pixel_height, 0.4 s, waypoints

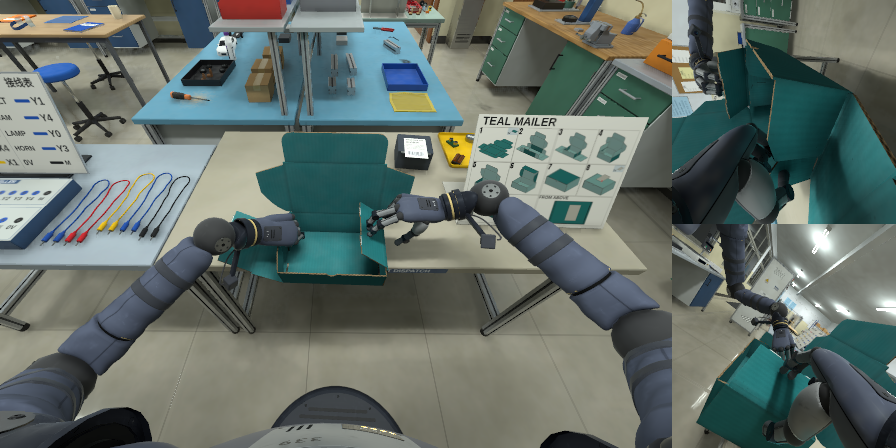R 116 473 356, -53 85 1, -85 -53 2, 67, tips 15 6 124, 24 88 125, 6 88 125, -10 40 66, -22 39 60. L -122 536 417, 4 68 73, -100 -2 7, 0, tips 17 -37 106, 19 -50 108, 6 -45 63, -10 -43 56, -22 -42 51. Base. Head 2 50. Camera 585, 0 77 64, 100 0 0

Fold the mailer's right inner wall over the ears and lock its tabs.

R381243077500500464499t500500500i500499500m500500500r500500500l500500500 L290231046499500500501t504479485i505519484m500500500r500500500l500500500 B500500500
